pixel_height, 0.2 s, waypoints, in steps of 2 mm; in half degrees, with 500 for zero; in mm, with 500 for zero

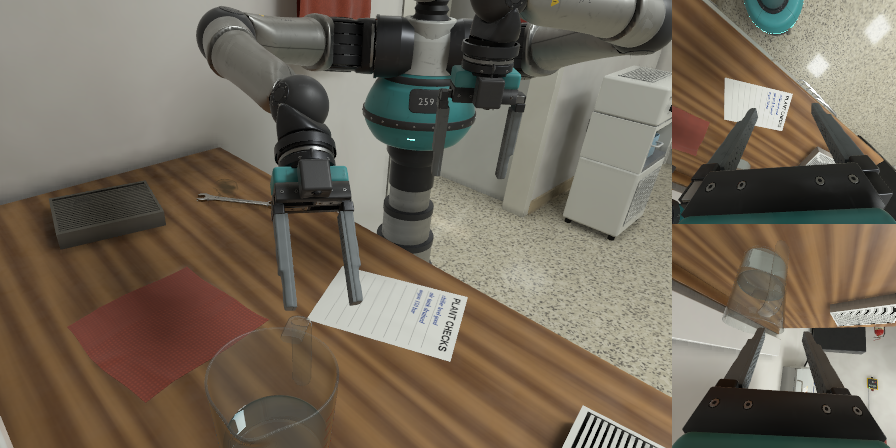R -4 318 401, 15 61 -78, 97 5 22, 55. L 197 286 656, 0 100 0, 100 0 -4, 80. Camera 1390, 1 51 86, 100 -3 0

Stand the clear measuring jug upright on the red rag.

R327299537495499500500 L468167552
